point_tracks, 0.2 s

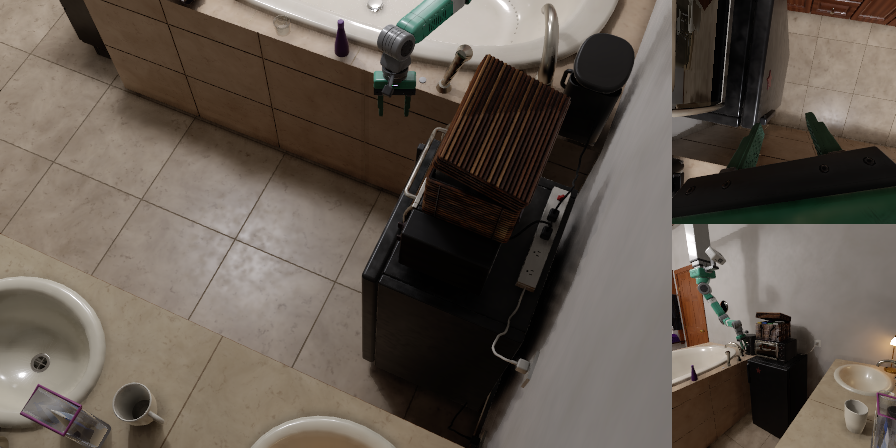R 160 -312 2015, 3 66 75, -100 -2 6, 59. Base. Camera 1845, -3 -45 -89
0: (394.0, 74.7, 1.925)
1: (407.1, 110.2, 2.012)
2: (378.5, 109.9, 2.017)
base: (0.000, 0.000, 0.000)

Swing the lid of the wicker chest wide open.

0: (392.3, 67.0, 1.903)
1: (409.5, 103.2, 1.983)
2: (380.8, 107.3, 1.986)
